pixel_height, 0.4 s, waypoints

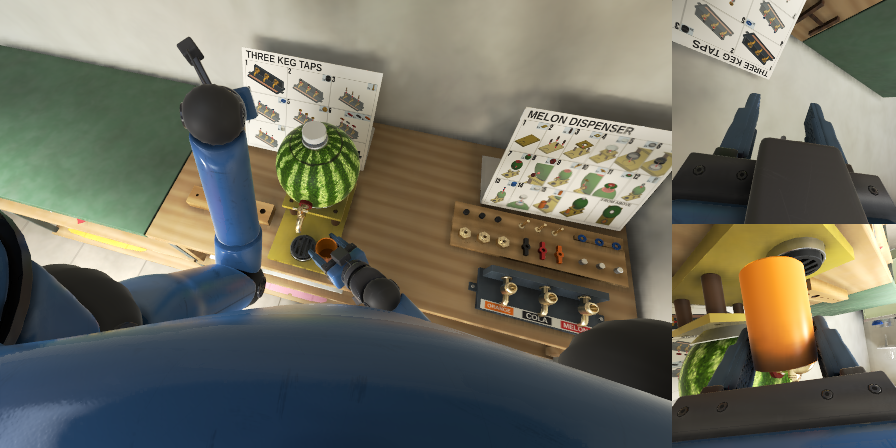R -31 738 262, -56 50 66, -76 0 -65, 58. L -203 447 454, -20 64 74, -96 3 -28, 50. Base. Camera 864, 0 91 41, 100 0 0

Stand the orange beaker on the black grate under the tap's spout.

R317252111500491500495 L231103417 B500500500
